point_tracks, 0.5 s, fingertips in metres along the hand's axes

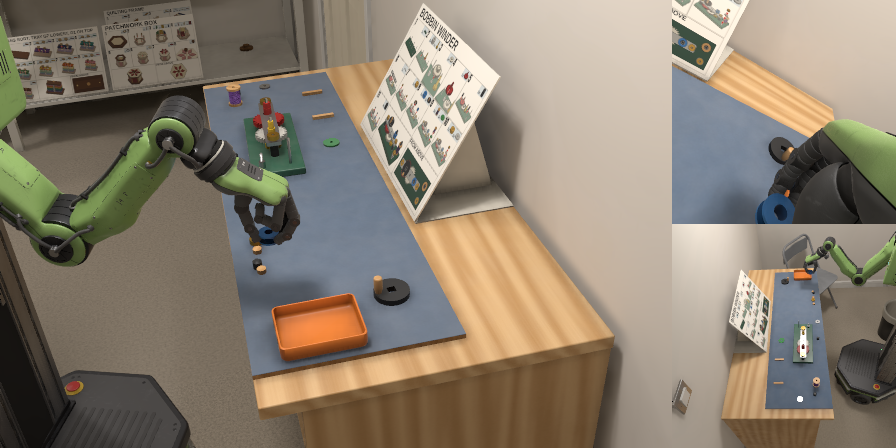R -102 14 1165, 6 83 55, 100 -5 -4, 20, tips 15 27 125, 24 63 125, 6 61 125, -10 43 56. Base. Camera 780, -6 -83 -55
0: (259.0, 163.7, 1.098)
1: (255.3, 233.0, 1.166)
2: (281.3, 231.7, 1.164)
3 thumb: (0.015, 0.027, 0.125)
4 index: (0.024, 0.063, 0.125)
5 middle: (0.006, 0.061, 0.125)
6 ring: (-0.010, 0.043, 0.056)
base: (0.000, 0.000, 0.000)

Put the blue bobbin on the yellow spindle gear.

0: (259.7, 163.2, 1.100)
1: (260.7, 232.2, 1.167)
2: (277.2, 231.3, 1.166)
3 thumb: (0.017, 0.038, 0.122)
4 index: (0.023, 0.057, 0.124)
5 middle: (0.006, 0.056, 0.123)
6 ring: (-0.010, 0.042, 0.057)
base: (0.000, 0.000, 0.199)
